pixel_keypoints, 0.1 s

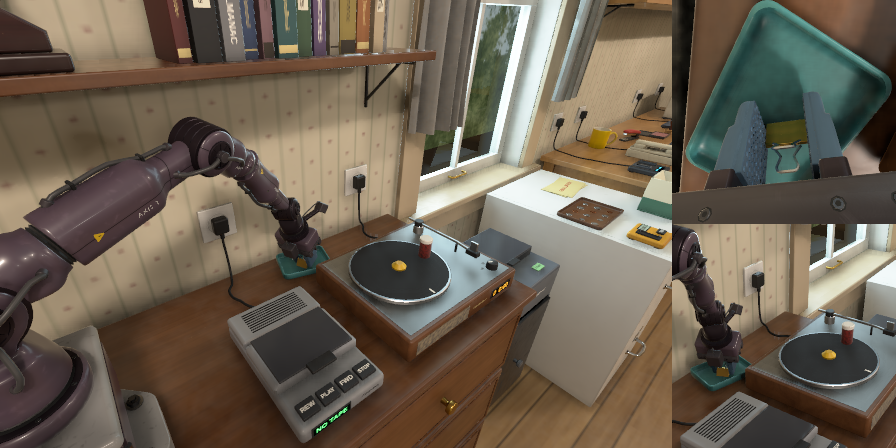R -80 85 916, 17 65 74, 88 23 -41, 29. Camera 552, 0 -87 -49

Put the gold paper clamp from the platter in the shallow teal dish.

R456505503462545501476552504
